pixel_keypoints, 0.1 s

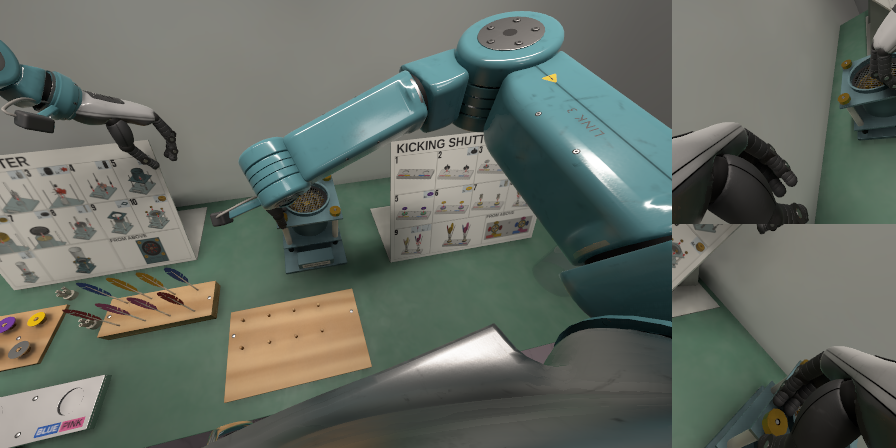R -122 -18 487, 0 60 80, -32 -75 57, 31, tips 15 24 124, 21 70 125, 4 70 125. L -358 -135 459, 0 60 80, -57 66 -50, 19, tips 15 -30 125, 21 -64 126, 4 -64 125. Base. Head -19 53. Camera 537, 0 -60 -80

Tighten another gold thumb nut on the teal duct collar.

R429419492448498492439472495t500500500i500500500m500500500 L280308500315409497336392503t500500500i500500500m500500500 B500500500 E501500
